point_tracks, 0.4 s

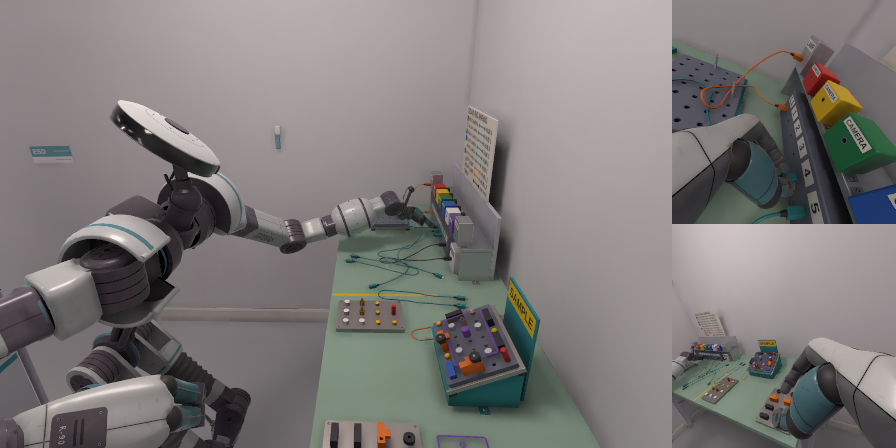R -195 216 472, 7 37 93, 98 -18 0, 13, tips 22 34 153, 23 81 155, 8 54 93. L 430 5 1793, 83 56 4, -2 12 -99, 0, tips 23 -45 152, 24 -72 154, 9 -56 78. Base. Camera 786, -4 -92 -40
0: (111.6, 411.4, 0.361)
1: (157.8, 406.7, 0.472)
2: (184.9, 401.8, 0.472)
3: (0.022, 0.034, 0.153)
4: (0.023, 0.081, 0.155)
5: (0.008, 0.054, 0.093)
10: (408.1, 209.4, 1.788)
11: (430.4, 224.4, 1.783)
12: (429.4, 223.9, 1.803)
13: (0.023, -0.045, 0.152)
14: (0.024, -0.072, 0.154)
15: (0.009, -0.056, 0.078)
base: (0.000, 0.000, 0.000)

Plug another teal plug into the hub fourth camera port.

0: (112.8, 412.0, 0.361)
1: (158.6, 407.1, 0.472)
2: (185.9, 402.2, 0.472)
10: (409.7, 210.1, 1.789)
11: (431.9, 225.2, 1.784)
12: (431.0, 224.6, 1.804)
13: (0.025, -0.063, 0.146)
14: (0.027, -0.053, 0.147)
15: (0.009, -0.055, 0.078)
